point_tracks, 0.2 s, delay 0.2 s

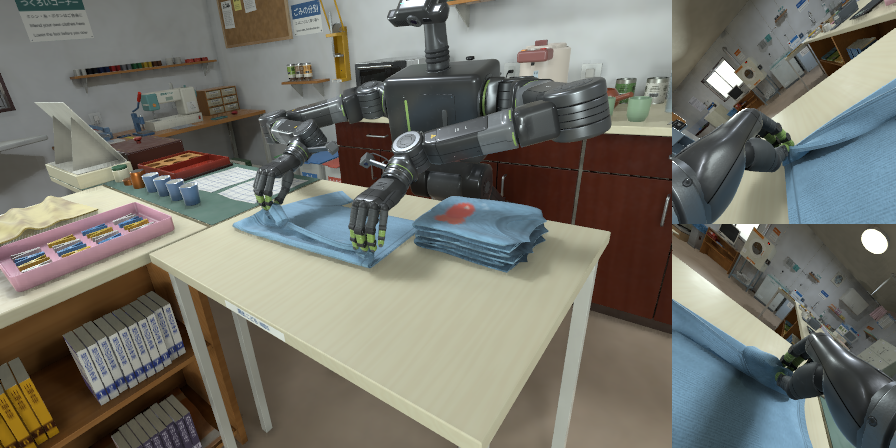R -157 -44 1006, -17 98 8, -63 -5 -78, 0, tips 17 44 122, 21 60 125, 4 58 125, -12 53 122, -27 56 109. L 54 38 802, -15 98 11, 63 1 77, 0, tips 15 -53 119, 24 -56 126, 3 -55 125, -12 -49 122, -28 -51 109. Base. Camera 404, -11 -91 -40
0: (279.9, 157.4, 0.996)
1: (275.1, 205.6, 1.014)
2: (269.1, 205.0, 0.998)
3: (0.017, 0.044, 0.122)
4: (0.021, 0.060, 0.125)
5: (0.004, 0.058, 0.125)
6: (-0.012, 0.053, 0.122)
7: (-0.027, 0.056, 0.109)
10: (371.8, 182.3, 0.788)
11: (365.1, 242.2, 0.810)
12: (359.3, 242.5, 0.794)
13: (0.015, -0.053, 0.119)
14: (0.024, -0.056, 0.126)
15: (0.003, -0.055, 0.125)
16: (-0.012, -0.049, 0.122)
17: (-0.028, -0.051, 0.109)
base: (0.000, 0.000, 0.000)

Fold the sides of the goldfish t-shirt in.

0: (283.9, 163.4, 1.010)
1: (278.1, 210.9, 1.025)
2: (272.2, 210.1, 1.010)
3: (0.017, 0.053, 0.118)
4: (0.020, 0.050, 0.122)
5: (0.004, 0.054, 0.124)
10: (374.5, 185.3, 0.798)
11: (366.6, 244.5, 0.817)
12: (360.9, 244.5, 0.801)
13: (0.019, -0.075, 0.105)
14: (0.019, -0.034, 0.116)
15: (0.005, -0.044, 0.119)
